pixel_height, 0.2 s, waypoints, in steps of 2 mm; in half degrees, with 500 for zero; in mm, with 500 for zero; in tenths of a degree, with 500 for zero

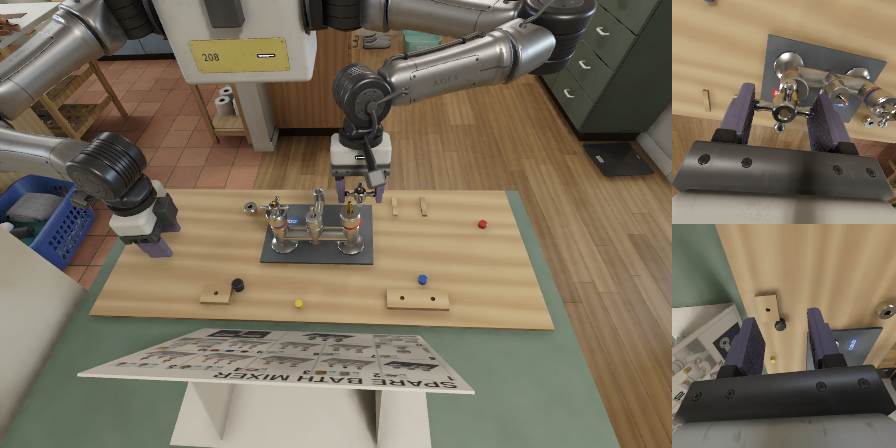R -337 475 356, 0 100 0, -4 0 100, 46. L 23 434 418, -1 99 -17, -100 0 3, 55. Base. Camera 1485, -4 78 62, 100 5 0

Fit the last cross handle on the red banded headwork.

R163238505500501500500 L352190522505500500495 B500500500
